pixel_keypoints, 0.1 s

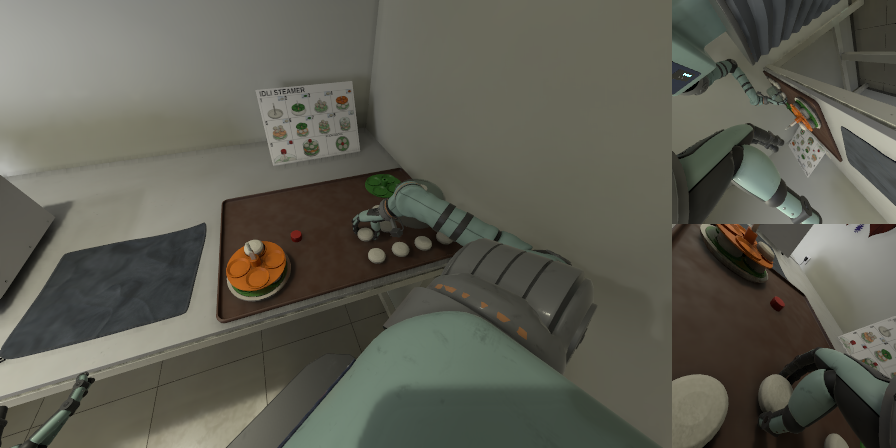R 94 31 708, 0 68 74, -88 -35 32, 47, tips 13 9 105, 18 69 105, 3 69 105. L -422 251 323, -35 -53 78, -94 26 -24, 81, tips 13 10 103, 18 -89 104, 3 -90 105. Base. Head -44 47. Camera 1550, 0 -68 -73

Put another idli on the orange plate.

R533471500536518504521508496t500508500i500496500m500499500 L137904501t500500500i500500500m500500500 B500500500
